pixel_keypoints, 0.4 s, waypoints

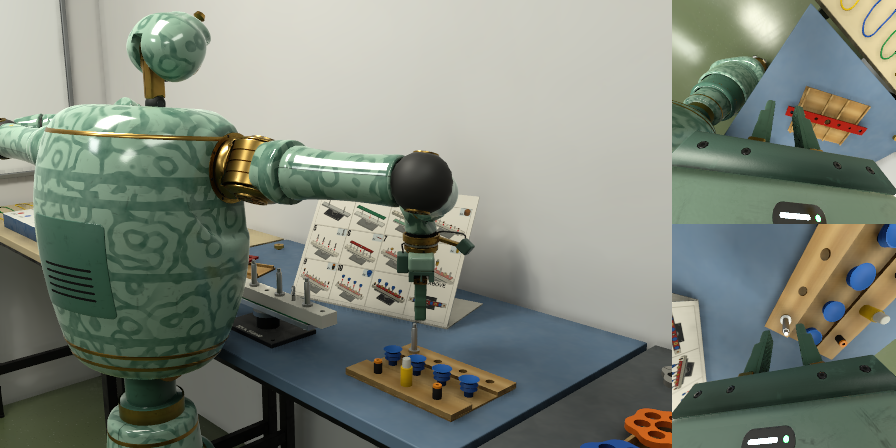R 162 165 1426, 1 97 23, -9 23 -97, 34. L -491 -51 1805, 0 98 22, 40 -20 89, 26. Base. Camera 586, -1 -97 -23

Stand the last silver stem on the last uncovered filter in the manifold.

R577564505 L295394500 B500500500
